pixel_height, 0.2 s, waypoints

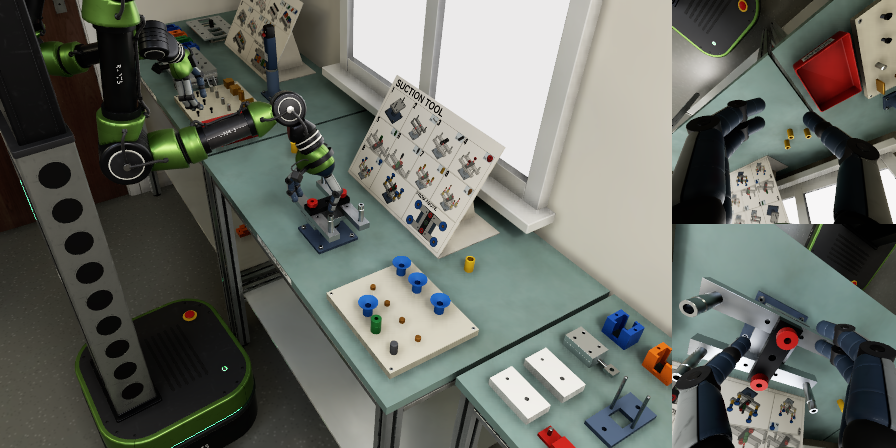R -56 844 1128, -6 100 5, -90 -8 44, 73, tips 0 -47 146, 12 43 147, -12 42 147. L -383 782 1511, 24 97 10, 17 -14 98, 42, tips 0 30 145, 12 -29 146, -12 -29 146. Base. Camera 970, 0 63 78, 100 1 0

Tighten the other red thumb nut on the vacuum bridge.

R313199123495479492480t500511500i500488500m500488500 L198098188500500500501t500500500i500501500m500501500 B500500500
